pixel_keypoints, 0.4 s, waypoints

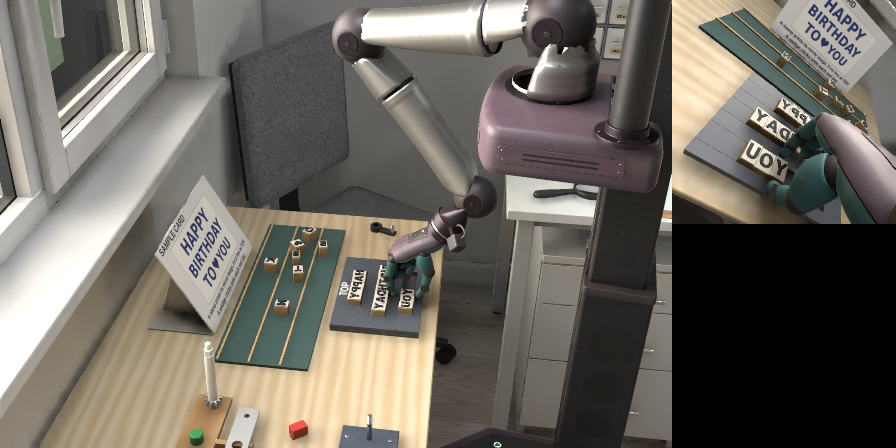R 136 128 1661, 0 86 51, -99 -8 14, 18, tips 15 24 124, 15 70 125, 6 43 72, -10 40 63, -22 41 57. Base. Camera 986, 0 -86 -51

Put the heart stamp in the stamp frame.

R572515498578596498562594497t500500500i500499500m500500502r500500503l501499502 B500500500
